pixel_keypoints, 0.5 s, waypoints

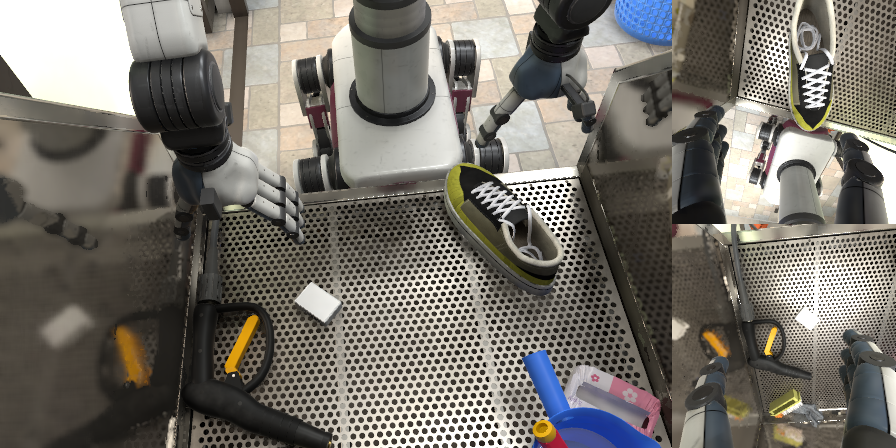R -122 2 736, 10 54 84, 99 -10 -6, 126, tips 0 -75 145, 23 74 147, 0 74 147, -23 74 147. L 288 -143 846, 10 53 84, -97 26 -4, 126, tips 0 76 145, 23 -74 147, 0 -74 147, -23 -74 147. Camera 986, -10 -53 -84

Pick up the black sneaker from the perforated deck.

R377414500348509500460492500 L700386482641498473726436494
